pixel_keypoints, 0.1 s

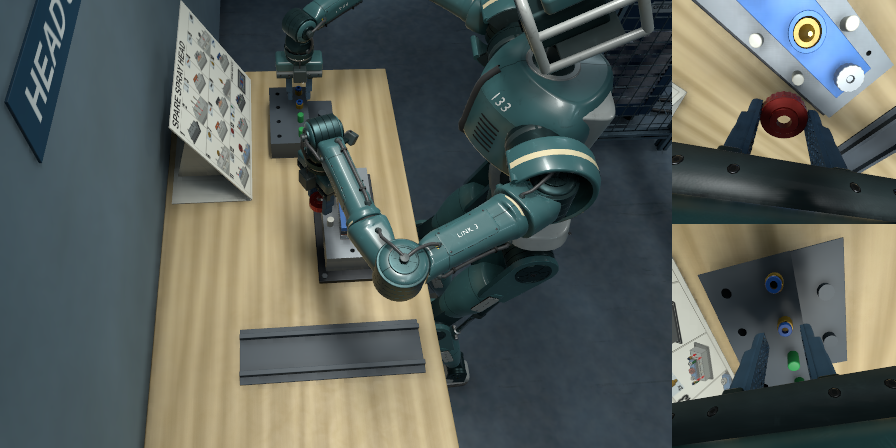R -94 -332 1519, -5 56 83, 99 -5 9, 35. L -34 -51 1267, -5 56 82, 56 70 -44, 45. Base. Camera 1179, 5 -56 -83

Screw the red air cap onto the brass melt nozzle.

R462249500 L505387499512453504491434494
